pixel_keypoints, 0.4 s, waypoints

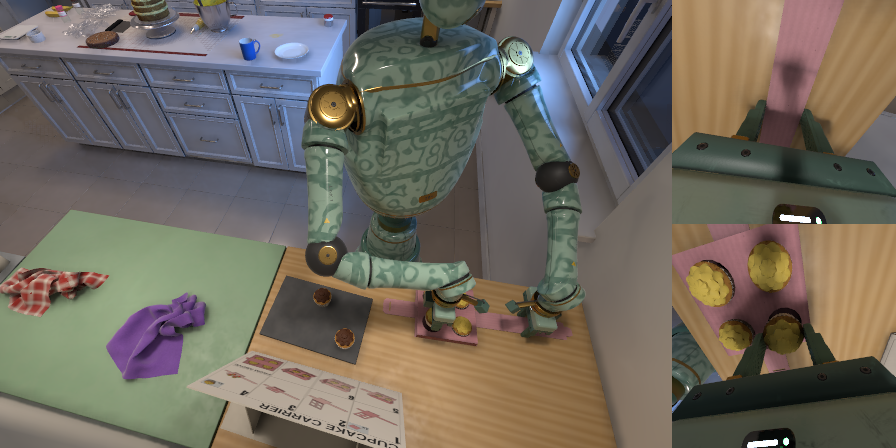R 271 251 895, 4 62 79, -17 78 -60, 53. L 533 283 929, 4 62 79, 17 -78 60, 49. Base. Camera 940, -4 -62 -79

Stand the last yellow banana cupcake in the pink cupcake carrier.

R606608506596621503597654508 L706621500683632497688662503 B500500500
